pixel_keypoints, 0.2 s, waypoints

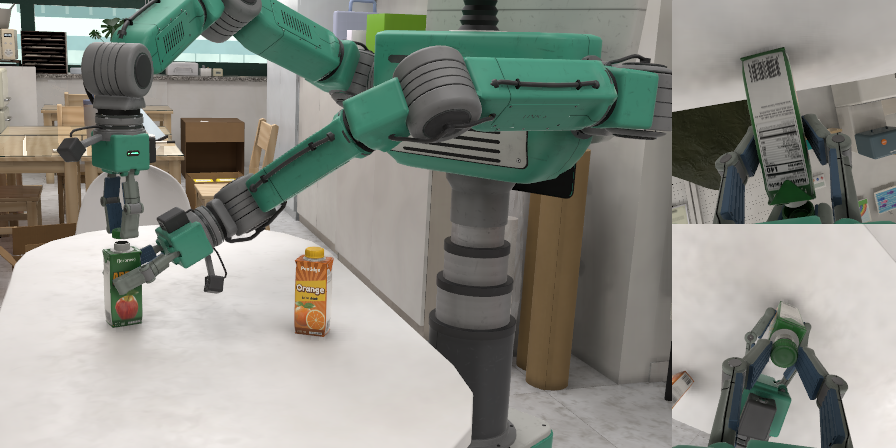R -298 5 1147, -3 98 21, -67 -18 72, 27. L -307 78 1159, -79 50 -37, 52 20 -83, 37. Base. Camera 401, 3 -98 -22

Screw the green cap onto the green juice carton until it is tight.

R286382501291512510284508493 L355518500288588502278575498 B500499500
